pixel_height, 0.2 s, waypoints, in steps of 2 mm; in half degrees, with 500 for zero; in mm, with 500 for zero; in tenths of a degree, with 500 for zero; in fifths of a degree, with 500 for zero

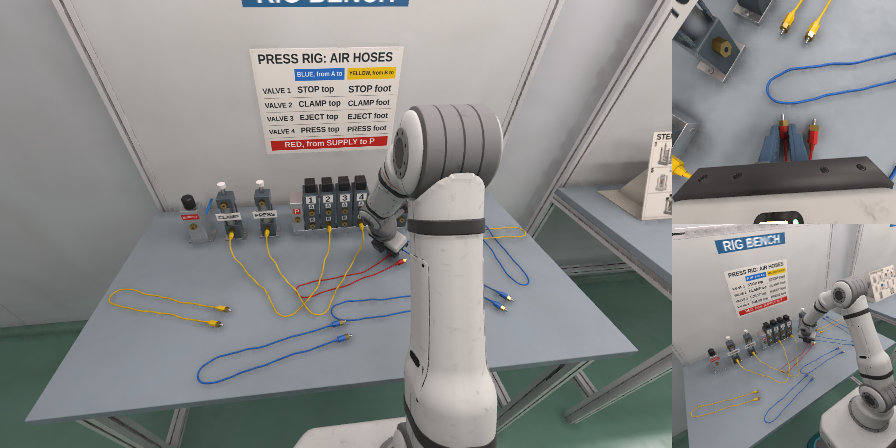R 173 615 602, 32 91 27, 63 0 -77, 13. Base. Head -6 40. Camera 1431, 0 64 77, 100 0 0

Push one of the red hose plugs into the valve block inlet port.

R391245421500495500487 B500500500 E500500
